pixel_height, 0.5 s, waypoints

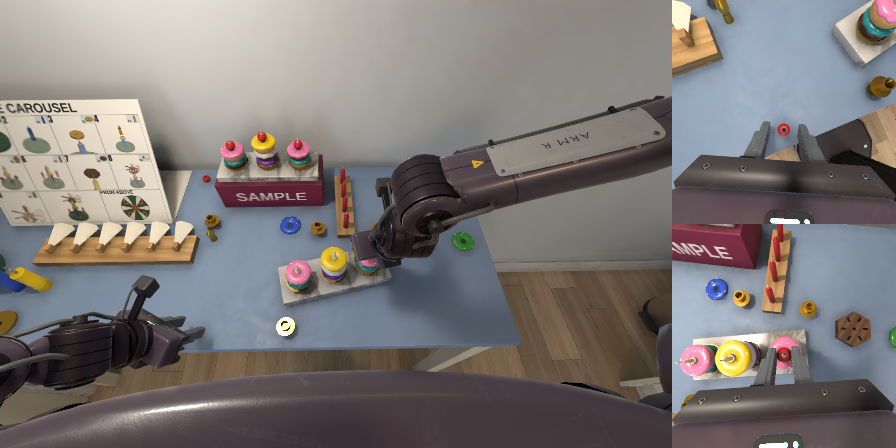R 75 524 295, -11 91 41, 97 0 24, 20. L -289 583 146, 18 91 38, 90 0 -43, 39. Base. Head -2 56. Camera 635, 0 83 56, 100 0 0

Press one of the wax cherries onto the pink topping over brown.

R370247105500500500492 L187326052500500500500 B500500500
